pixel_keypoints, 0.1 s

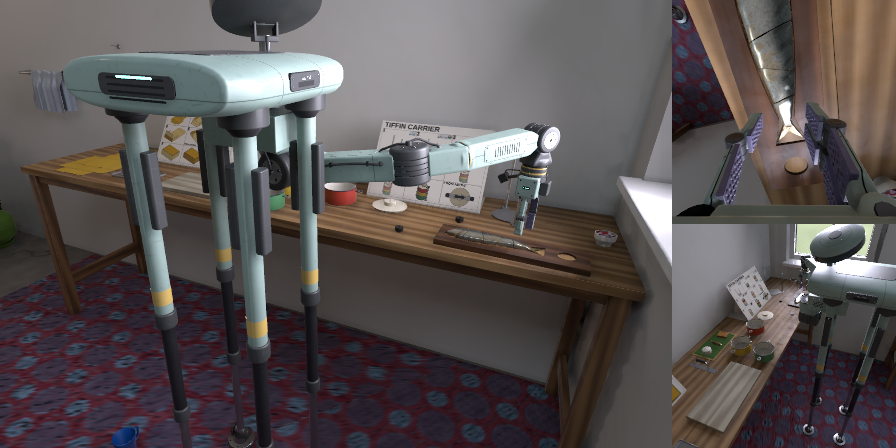R 519 2 1175, -1 92 40, 61 -31 73, 50. Base. Camera 548, 2 -92 -40

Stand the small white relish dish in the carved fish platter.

R691439501679506501686494501 B500498500
